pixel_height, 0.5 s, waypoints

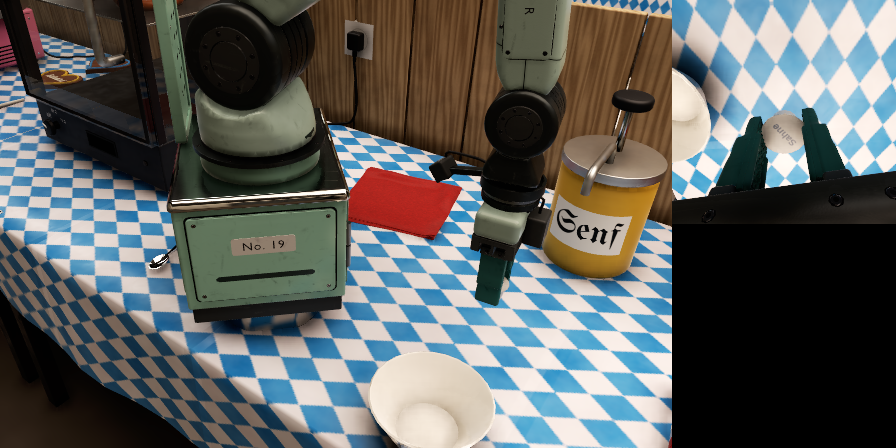R 197 455 554, 0 100 0, 49 0 87, 34. Camera 573, 0 55 83, 100 0 0

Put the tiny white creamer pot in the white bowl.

R438372105500554500496
